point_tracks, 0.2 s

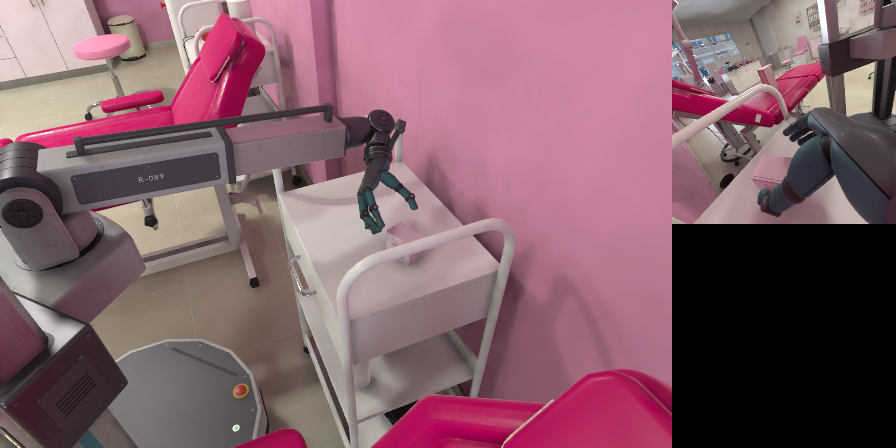R 127 -20 956, 56 81 -18, -78 44 -45, 83, tips 15 -2 122, 21 96 121, 4 97 123, -12 98 120, -28 96 102. Camera 1453, -7 -77 -63
0: (362.6, 169.3, 0.978)
1: (411.7, 203.3, 0.979)
2: (376.9, 224.2, 0.933)
3: (0.015, -0.002, 0.122)
4: (0.021, 0.096, 0.121)
5: (0.004, 0.097, 0.123)
6: (-0.012, 0.098, 0.120)
7: (-0.028, 0.096, 0.102)

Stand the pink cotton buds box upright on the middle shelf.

0: (367.6, 182.6, 0.986)
1: (415.3, 216.9, 0.986)
2: (383.2, 236.9, 0.942)
3: (0.015, 0.001, 0.122)
4: (0.021, 0.093, 0.122)
5: (0.004, 0.094, 0.123)
6: (-0.012, 0.094, 0.120)
7: (-0.028, 0.093, 0.103)
